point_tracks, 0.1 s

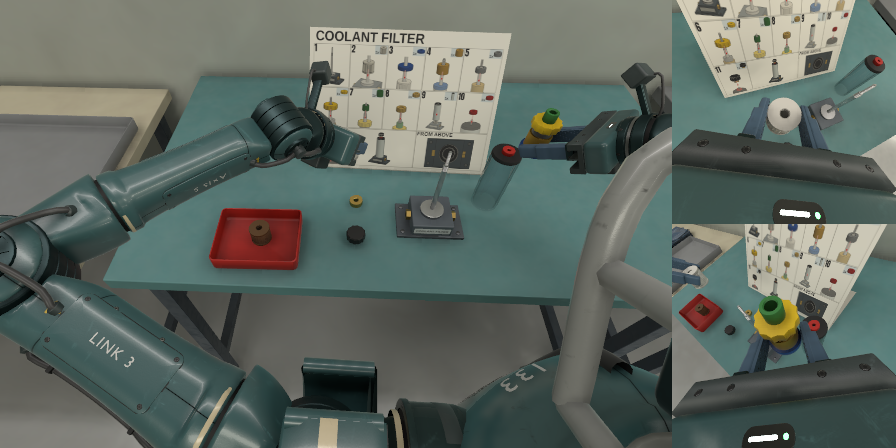R 329 -132 599, -56 -15 82, 74 -55 40, 43. L 22 -142 634, 43 -12 89, 83 45 -34, 40. Base. Camera 1483, 0 -60 -80
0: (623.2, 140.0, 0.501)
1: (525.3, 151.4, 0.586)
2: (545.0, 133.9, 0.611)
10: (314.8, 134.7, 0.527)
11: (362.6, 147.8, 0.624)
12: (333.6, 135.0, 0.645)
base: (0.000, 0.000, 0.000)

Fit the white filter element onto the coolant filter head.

0: (623.7, 139.9, 0.500)
1: (527.0, 149.9, 0.588)
2: (543.9, 134.9, 0.609)
10: (349.6, 128.9, 0.511)
11: (392.3, 143.4, 0.608)
12: (366.4, 131.6, 0.627)
